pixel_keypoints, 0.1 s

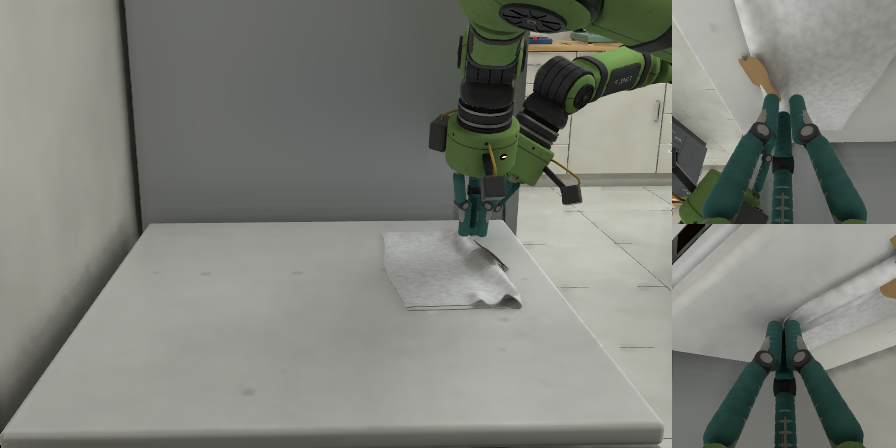R 195 2 1120, -50 83 25, 1 29 -96, 4. L 174 0 998, 1 83 56, -89 26 -38, 12. Camera 1199, 0 -96 -29

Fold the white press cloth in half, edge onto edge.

R681394500633498498636504502 L649393523626512531649505526
